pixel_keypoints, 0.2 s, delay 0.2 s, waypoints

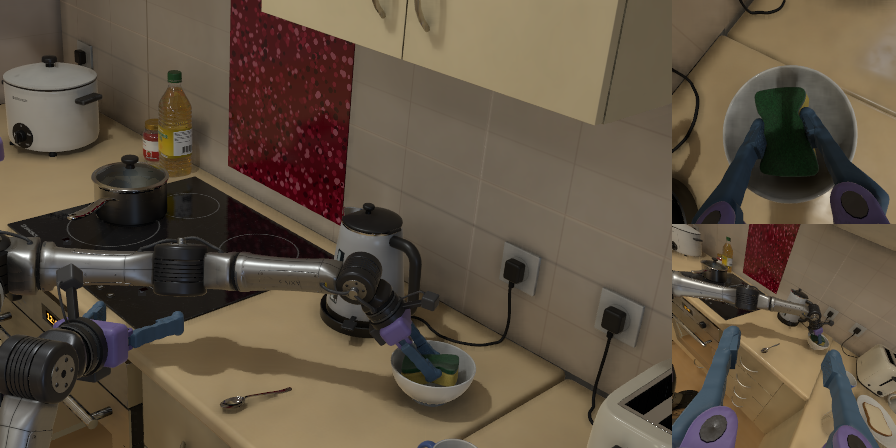R -259 123 1232, 33 -17 93, 94 9 -32, 100. L 165 245 1668, 60 74 31, -5 42 -90, 40. Camera 990, 6 -90 -43

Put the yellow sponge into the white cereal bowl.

R248679500 L553642503593735494591693511
